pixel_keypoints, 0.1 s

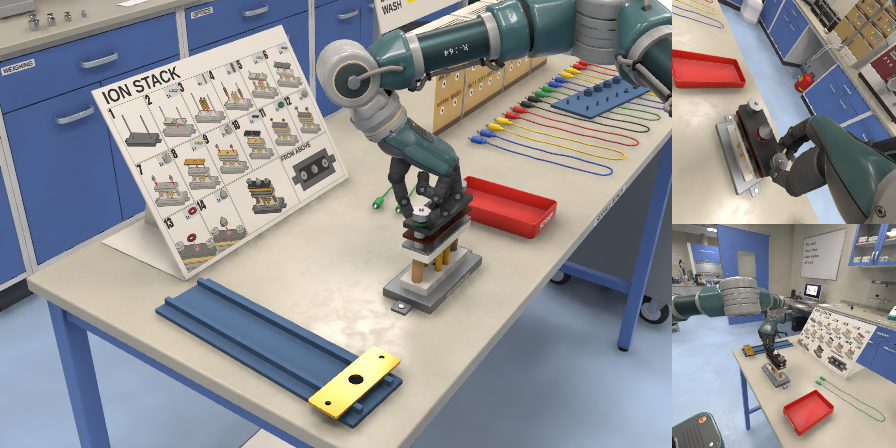R 116 -19 1019, -1 87 50, 100 -1 3, 17, tips 17 29 124, 23 61 125, 5 60 124, -10 41 57, -21 41 51. Base. Camera 636, 0 -87 -50

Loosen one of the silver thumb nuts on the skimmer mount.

R592353501578480496591474505t499525490i498488496m500489495r499501499l500500500 B500500500
